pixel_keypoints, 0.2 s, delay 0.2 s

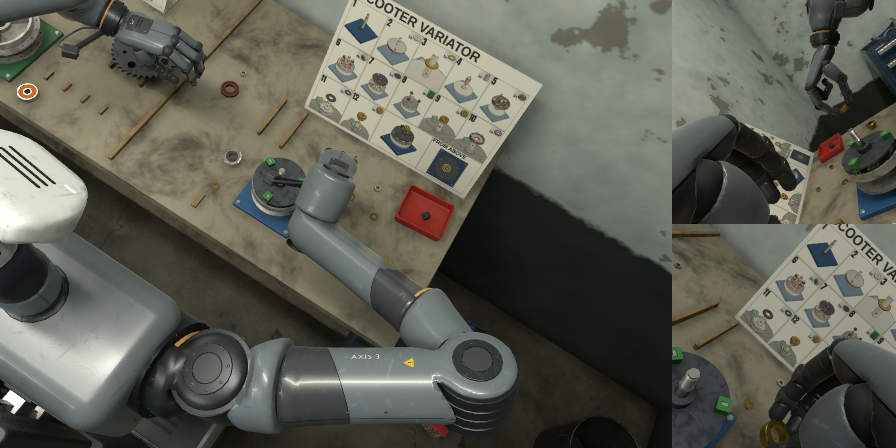R -25 -69 1065, -17 38 91, 36 -84 42, 16, tips 17 29 124, 25 63 124, 6 60 125, -14 43 56. L -289 -278 1072, 37 48 80, -89 -5 44, 31, tips 17 -23 123, 26 -70 124, 6 -71 125, -15 -71 121. Base. Camera 1106, 17 -38 -91

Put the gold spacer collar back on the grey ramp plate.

R465365498455421502460408496t501510498i500495499m500495498r500500500 L306208500338281499357278501t500500500i500501500m500500500r500500500
